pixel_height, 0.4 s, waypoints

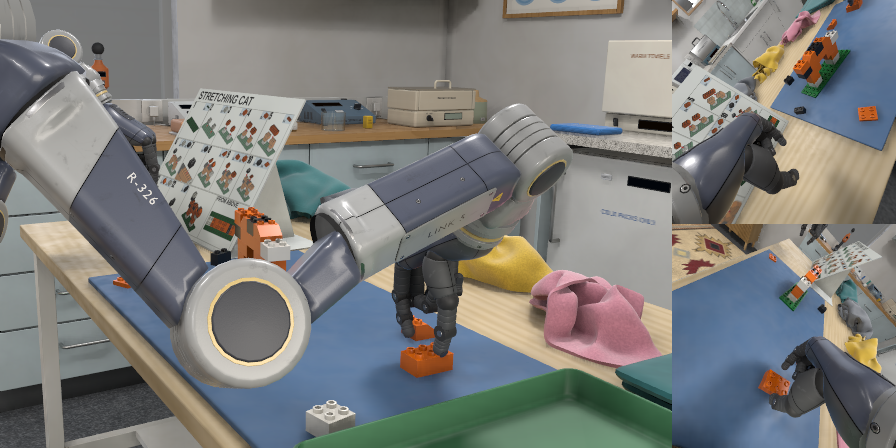R 100 288 770, 0 100 0, -49 0 87, 26, tips 14 18 125, 15 75 125, 6 43 74, -10 41 66, -21 39 60. L -329 216 1220, 1 100 0, -100 1 0, 25, tips 15 -19 124, 15 -75 125, 6 -44 74, -10 -40 66, -21 -39 59. Base. Camera 338, 0 22 98, 100 -2 0

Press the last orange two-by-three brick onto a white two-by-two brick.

R423337045500501500499t500500500i499499500m500500500r500500500l500500500 L130187122500500500499t501500500i500500500m500500500r500500500l500500500 B501500500
